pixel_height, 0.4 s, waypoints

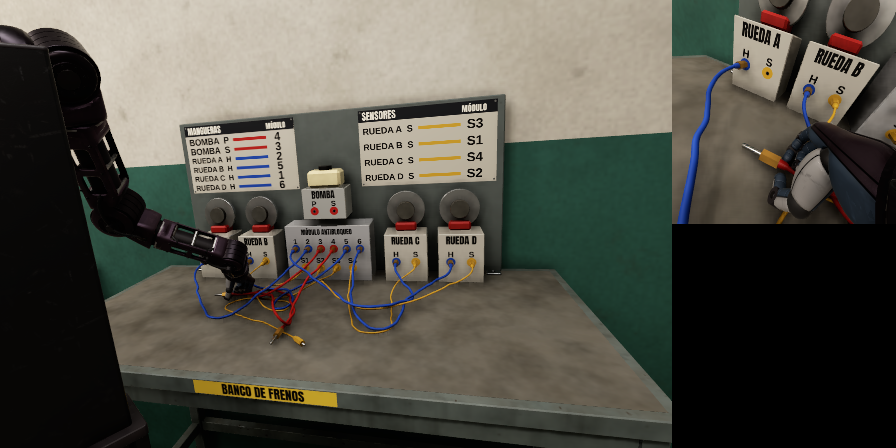R -327 421 1002, -38 92 10, 25 0 97, 7, tips 14 25 90, 15 54 92, 5 36 65, -8 34 55, -18 33 50. Base. Camera 423, -2 22 97, 100 7 0

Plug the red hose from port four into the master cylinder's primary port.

R231296002500500500494t500504500i500495500m500501498r500500500l500500500
